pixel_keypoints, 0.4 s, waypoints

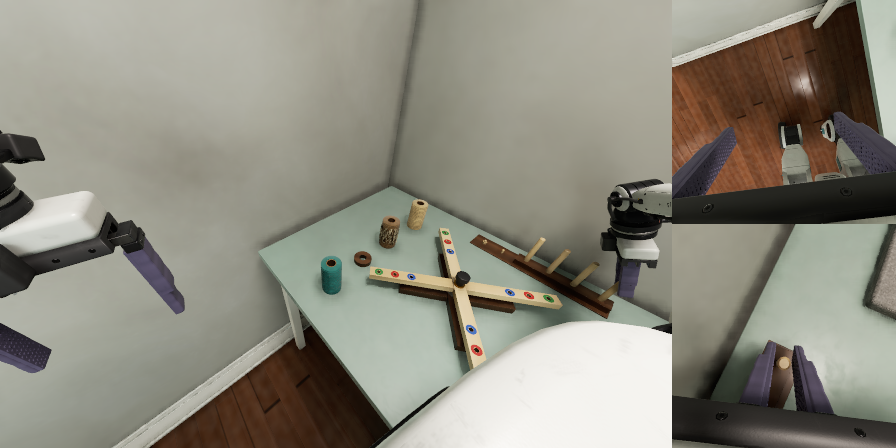R 732 162 570, 36 86 37, -57 52 -64, 22. L -277 127 277, 0 78 63, 87 -32 39, 128. Base. Head -30 39. Camera 570, 0 -78 -63

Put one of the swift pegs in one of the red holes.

R796530484788585473790593498 B500500500
